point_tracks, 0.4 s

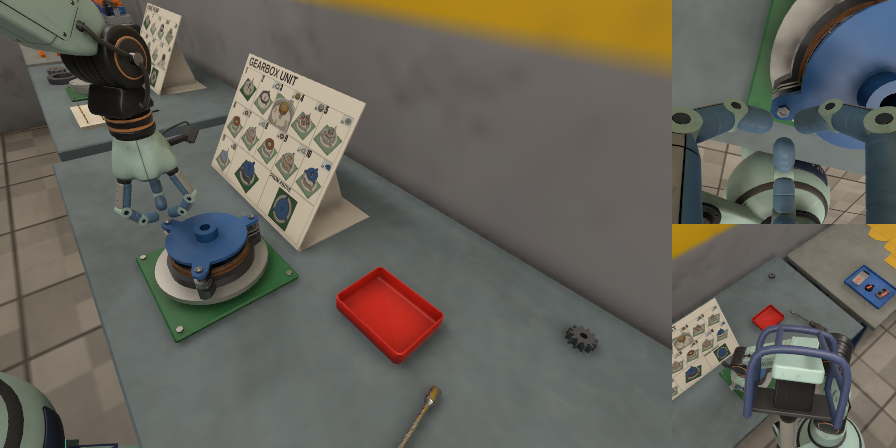R -295 -16 586, -3 78 62, 46 56 -69, 19, tips 0 -18 132, 15 9 133, -15 9 133. Base. Camera 465, 3 -78 -62
0: (140.3, 149.8, 0.511)
1: (161.8, 207.8, 0.599)
2: (164.3, 220.3, 0.572)
3: (0.000, -0.018, 0.132)
4: (0.015, 0.009, 0.133)
5: (-0.015, 0.009, 0.133)
base: (0.000, 0.000, 0.000)

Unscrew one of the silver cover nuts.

0: (144.7, 160.4, 0.524)
1: (164.4, 215.7, 0.612)
2: (168.7, 227.9, 0.586)
